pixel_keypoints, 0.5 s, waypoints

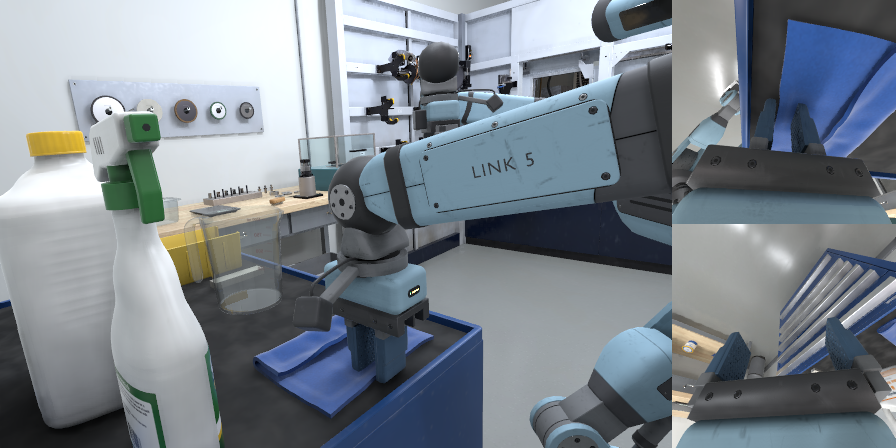R 204 -129 762, 8 97 21, -3 22 -98, 94. L 45 142 411, 8 97 21, -71 -10 70, 22. Camera 244, -8 -97 -21

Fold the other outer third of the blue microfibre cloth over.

R601305499 L535541504530695493552711513
